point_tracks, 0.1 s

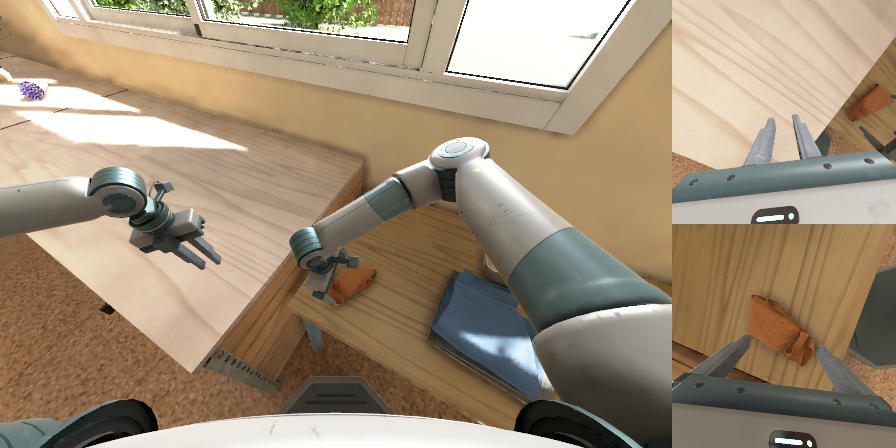R 10 174 696, 26 48 84, -34 86 -38, 124. L -339 99 597, 16 60 78, 95 -31 4, 32. Base. Head 0 49. Camera 728, 0 -66 -75
0: (326.9, 267.0, 0.595)
1: (345.6, 257.7, 0.723)
2: (330.0, 302.1, 0.668)
10: (175.4, 235.2, 0.503)
11: (217.3, 257.2, 0.598)
12: (198.3, 263.4, 0.596)
base: (0.000, 0.000, 0.000)
head: (0.001, 0.851)

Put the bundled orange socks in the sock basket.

0: (332.2, 263.3, 0.601)
1: (344.7, 255.6, 0.735)
2: (336.6, 300.6, 0.667)
10: (175.5, 235.1, 0.503)
11: (217.4, 257.2, 0.598)
12: (198.3, 263.4, 0.596)
